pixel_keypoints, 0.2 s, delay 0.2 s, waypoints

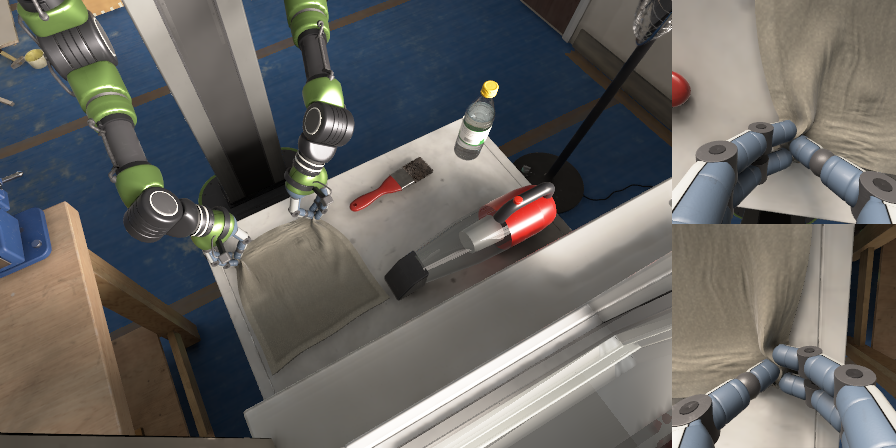R -227 73 908, 11 55 83, -85 49 -21, 0, tips 0 -12 144, 12 0 145, -12 3 144. L -49 -29 953, 11 55 83, -84 50 -21, 0, tips 0 13 144, 12 1 146, -12 0 145. Camera 1633, -5 -46 -89

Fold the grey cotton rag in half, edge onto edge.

R360458441390513438378523437t500528483i500478487m500482490 L458384442466452438477443439t500472484i500523485m500520488
